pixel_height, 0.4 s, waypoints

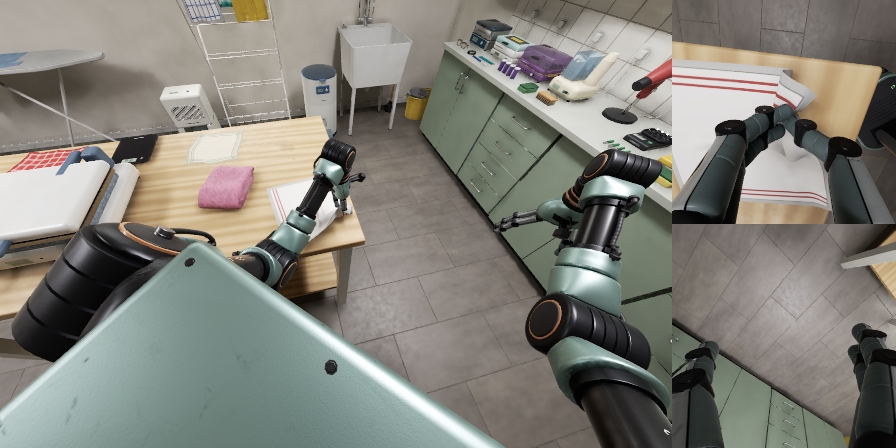R 519 519 314, 0 100 0, -85 0 53, 126, tips 0 -75 146, 12 74 147, -12 74 147. L 15 603 504, 4 99 13, 29 11 -95, 0, tips 0 8 146, 12 0 145, -12 -6 147. Camera 681, 0 82 57, 100 0 0

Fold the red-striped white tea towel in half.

R528238162 L333178129516500495500t500487493i500505497m500510495
